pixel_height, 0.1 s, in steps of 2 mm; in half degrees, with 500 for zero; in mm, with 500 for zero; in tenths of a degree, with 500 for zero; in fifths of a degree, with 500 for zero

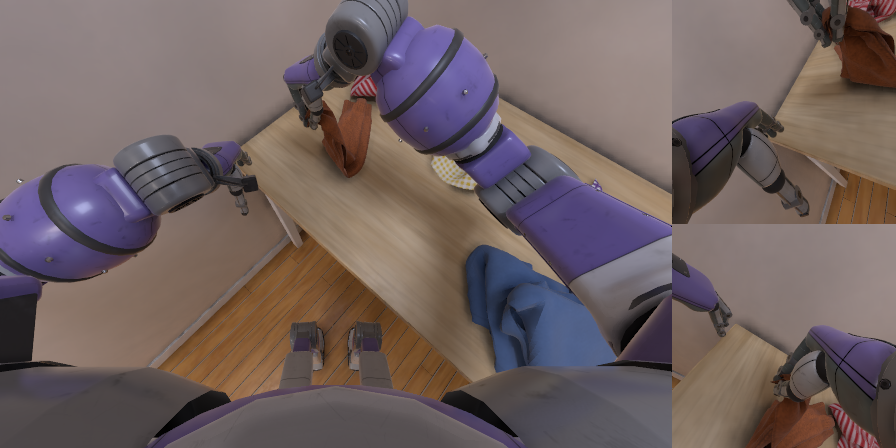R -51 355 353, 0 100 0, -69 0 72, 0, tips 15 37 125, 21 49 125, 2 47 126, -12 47 122. L -186 424 253, 0 100 0, 12 0 -99, 96, tips 15 11 123, 21 -104 125, 4 -104 126, -12 -105 122. Base. Head 0 69. Camera 1297, 0 93 36, 100 0 0

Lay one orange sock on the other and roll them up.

R317111471500495500501t504532486i498482492m503491495 L246180441500500500499t500500500i500500500m500500500r500500500 B500500500 E500500
